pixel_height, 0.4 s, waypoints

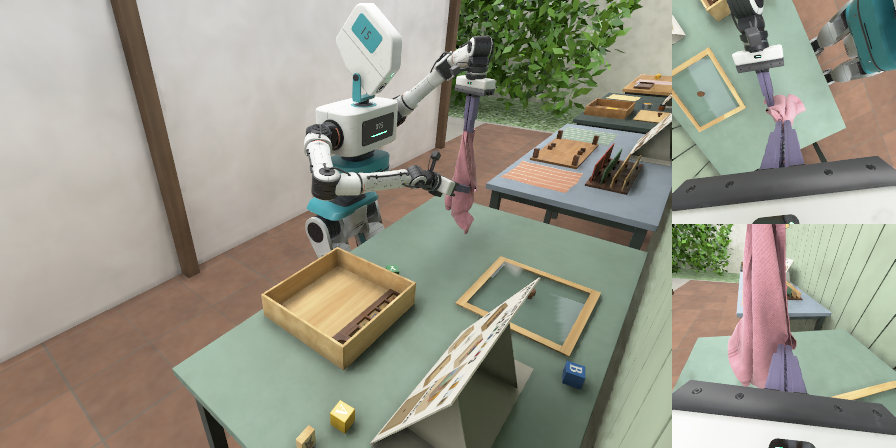R 454 582 1298, 81 38 45, 48 0 -88, 1. L 451 373 1348, 0 100 0, -48 0 88, 3. Base. Camera 801, -1 48 88, 100 3 0

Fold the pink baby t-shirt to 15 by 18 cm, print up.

R465188219500500500499 L468127428500500500498 B500500500
